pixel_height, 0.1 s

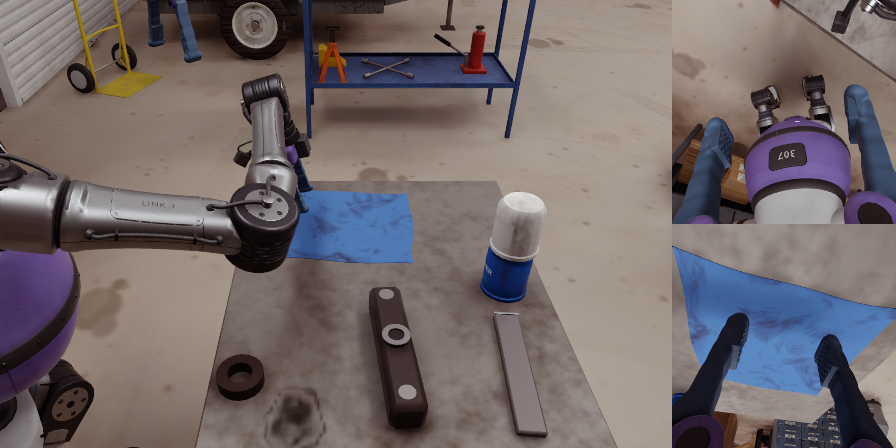R -67 591 935, 27 96 -2, 7 0 100, 62. L -278 311 969, 0 100 0, 71 0 -71, 100. Camera 658, 0 58 82, 100 0 0

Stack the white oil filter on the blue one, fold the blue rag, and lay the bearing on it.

R300194066500500501497 L173046347
